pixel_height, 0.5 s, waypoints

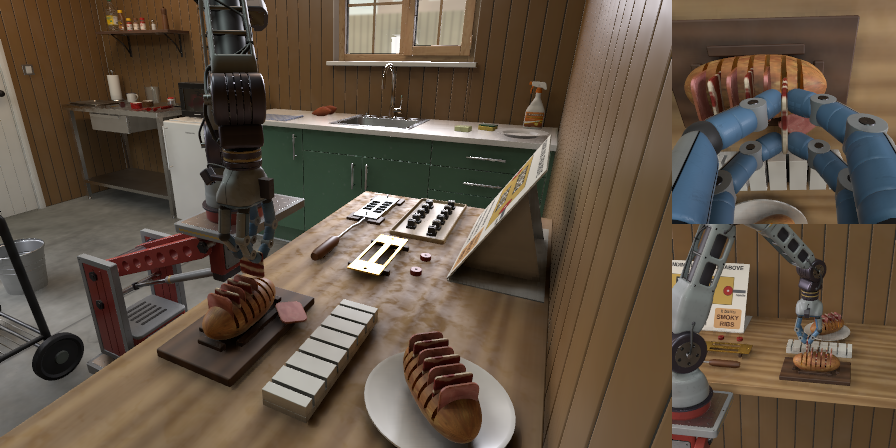R -146 308 641, 0 100 0, 45 0 89, 0, tips 18 -7 147, 18 9 147, -18 8 147, -18 -8 147. Camera 446, 0 37 93, 100 -1 0

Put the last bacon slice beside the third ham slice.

R249252134t500508496i500490496m500490496r500509496
